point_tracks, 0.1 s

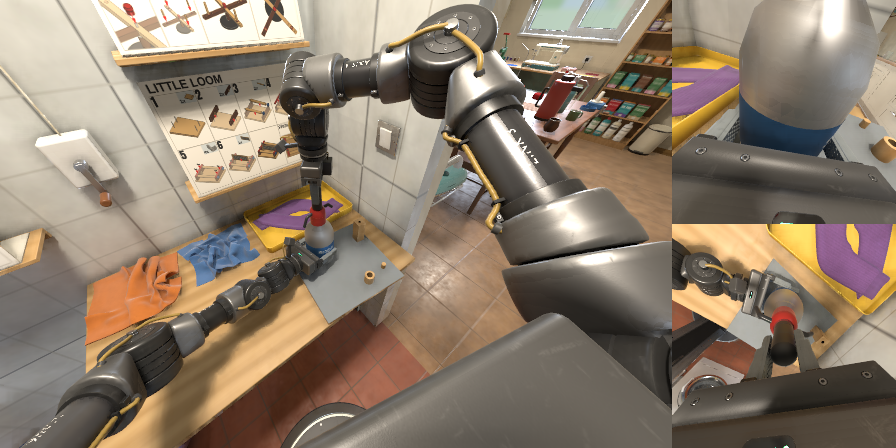R -54 -79 625, 0 71 71, 9 -70 70, 29. L -47 71 786, 64 -41 65, 76 46 -46, 92. Base. Head -22 45. Camera 668, 0 -71 -70
0: (312.4, 155.2, 0.541)
1: (314.2, 200.3, 0.608)
2: (316.8, 189.6, 0.642)
10: (295.7, 260.8, 0.708)
11: (333.5, 251.4, 0.760)
12: (310.3, 235.5, 0.812)
base: (0.000, 0.000, 0.000)
head: (-0.379, 0.781)

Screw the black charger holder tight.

0: (312.4, 156.1, 0.542)
1: (313.0, 200.4, 0.611)
2: (318.0, 190.9, 0.641)
10: (295.7, 260.7, 0.709)
11: (332.2, 250.5, 0.764)
12: (311.4, 236.3, 0.811)
head: (-0.381, 0.780)
